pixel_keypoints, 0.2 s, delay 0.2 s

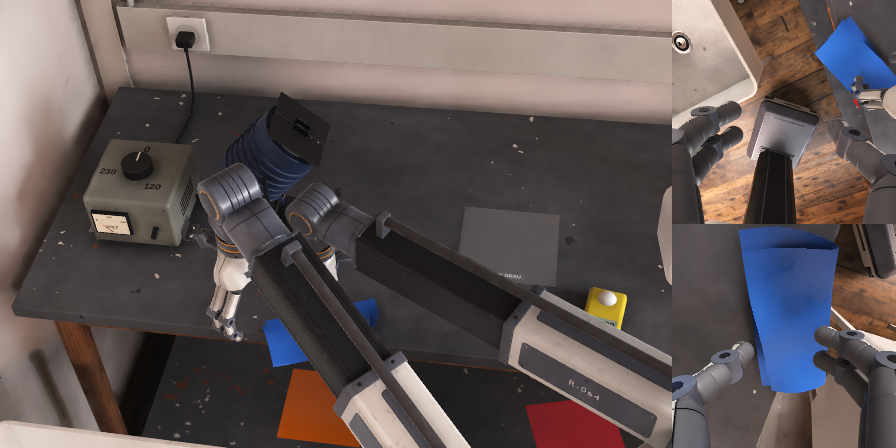R -24 136 1768, 4 64 77, 18 75 -64, 50, tips 0 -34 146, 12 33 146, -12 33 146. L -125 127 1535, 6 68 73, 63 -59 50, 70, tips 0 45 145, 12 -43 147, -12 -43 147. Camera 1453, -6 -69 -73

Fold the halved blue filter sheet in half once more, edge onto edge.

R481552493482587496488641494t500500499i500500500m500500500 L405547500t500500500i500500500m500500500
